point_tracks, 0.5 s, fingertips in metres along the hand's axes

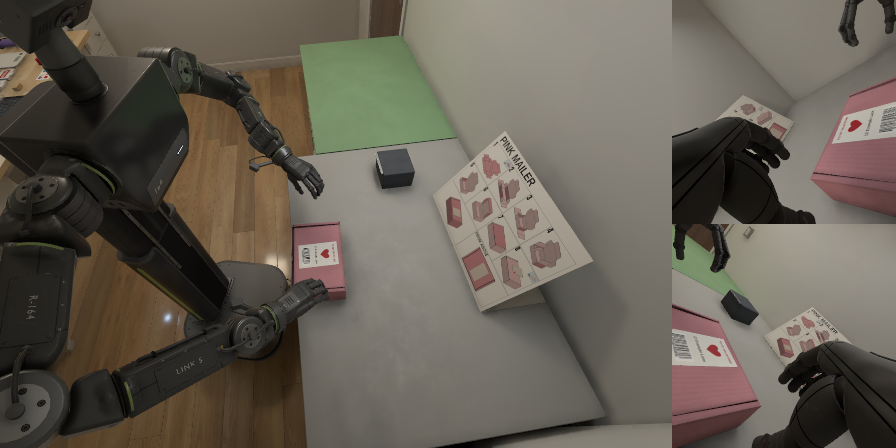R -66 175 748, 31 28 91, 66 -75 0, 53, tips 13 7 105, 18 72 105, 3 72 105, -11 72 102, -23 74 92. L -83 -92 930, 35 71 62, -72 -22 66, 53, tips 12 -7 104, 18 -72 105, 3 -72 105, -11 -72 103, -23 -74 92. Base. Camera 867, -3 -56 -83
0: (284.4, 292.1, 0.639)
1: (297.5, 307.4, 0.748)
2: (317.4, 284.5, 0.748)
3 thumb: (0.013, 0.007, 0.105)
4 index: (0.018, 0.072, 0.105)
5 middle: (0.003, 0.072, 0.105)
6 ring: (-0.011, 0.072, 0.102)
7 little: (-0.023, 0.074, 0.092)
10: (289.6, 158.5, 0.856)
11: (299.3, 190.3, 0.953)
12: (315.5, 194.1, 0.906)
13 thumb: (0.012, -0.007, 0.104)
14 index: (0.018, -0.072, 0.105)
15 middle: (0.003, -0.072, 0.105)
16 ring: (-0.011, -0.072, 0.103)
17 little: (-0.023, -0.074, 0.092)
base: (0.000, 0.000, 0.000)

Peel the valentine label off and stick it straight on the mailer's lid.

done
